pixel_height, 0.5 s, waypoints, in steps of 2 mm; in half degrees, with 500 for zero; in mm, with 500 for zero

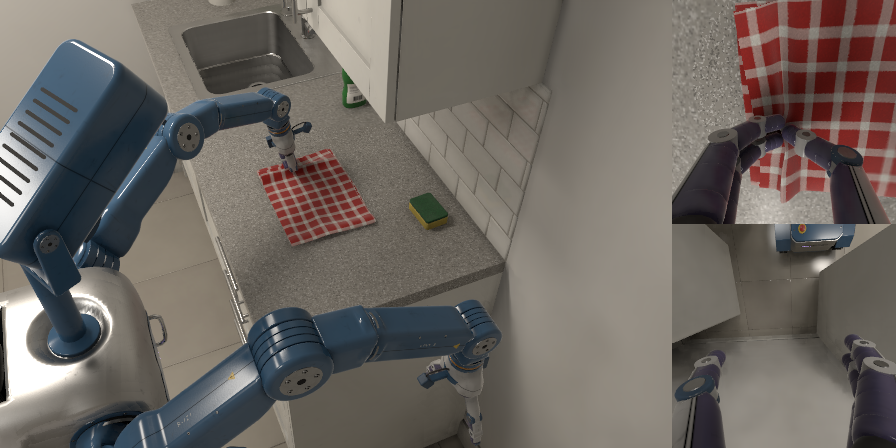R 202 1080 581, 0 100 0, -38 0 93, 126, tips 0 -75 146, 12 74 147, -12 74 147. L -143 1158 1340, 13 98 14, 34 8 -94, 0, tips 0 7 141, 12 -7 143, -12 -8 144. Camera 2095, -1 72 69, 100 2 0

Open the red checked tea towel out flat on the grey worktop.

R454401507500500500500 L290161476t500492498i500506499m500508498
